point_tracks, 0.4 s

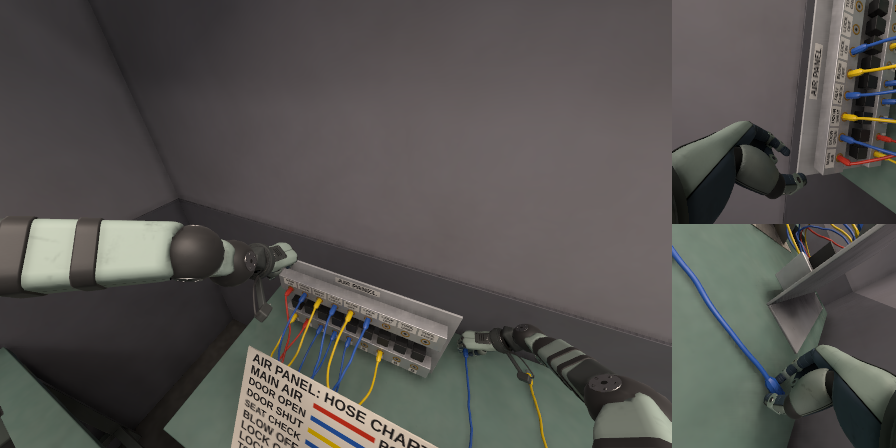R 424 418 732, 3 73 68, -94 -22 28, 8, tips 12 24 105, 13 53 105, 5 37 62, -8 34 55. L -131 111 533, -28 50 82, -71 47 -53, 17, tips 12 -19 105, 13 -60 105, 5 -36 62, -8 -34 55. Base. Camera 1598, 0 -82 -58
0: (479.8, 337.0, 0.650)
1: (469.6, 352.6, 0.728)
2: (460.1, 349.4, 0.736)
3: (0.012, 0.024, 0.105)
4: (0.013, 0.053, 0.105)
5: (0.005, 0.037, 0.062)
6: (-0.008, 0.034, 0.055)
10: (284.8, 249.5, 0.435)
11: (273.1, 274.3, 0.523)
12: (286.2, 265.4, 0.543)
13: (0.012, -0.019, 0.105)
14: (0.013, -0.060, 0.105)
15: (0.005, -0.036, 0.062)
16: (-0.008, -0.034, 0.055)
base: (0.000, 0.000, 0.000)

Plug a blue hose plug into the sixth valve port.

0: (479.7, 337.0, 0.651)
1: (468.0, 352.2, 0.730)
2: (461.3, 349.9, 0.736)
3: (0.012, 0.029, 0.105)
4: (0.013, 0.048, 0.105)
10: (284.7, 249.5, 0.435)
11: (273.0, 274.3, 0.523)
12: (286.3, 265.3, 0.543)
13: (0.012, -0.018, 0.105)
15: (0.005, -0.036, 0.063)
16: (-0.008, -0.034, 0.054)
